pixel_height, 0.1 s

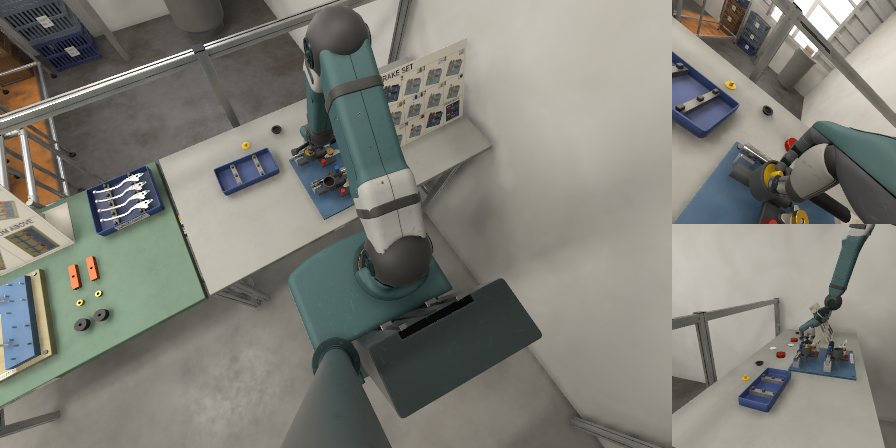R -98 811 627, 0 100 0, -35 0 94, 0, tips 15 35 124, 16 58 126, 6 44 68. Base. Head -25 68. Camera 934, 0 93 37, 100 0 0

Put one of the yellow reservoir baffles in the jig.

R308149121500500500499t500504499i501496499m500500501 B500500500
